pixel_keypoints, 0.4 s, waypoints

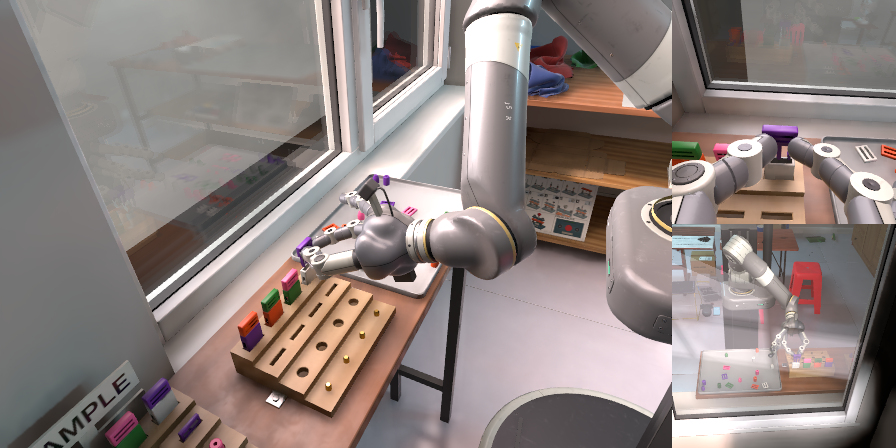R -27 38 719, -78 8 62, 50 -52 69, 9, tips 0 -18 176, 30 110 167, 0 14 178, -30 112 167. Camera 552, -8 -82 -56

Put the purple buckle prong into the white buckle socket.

R546530505480540507486529499t500503499m500496498r500504497
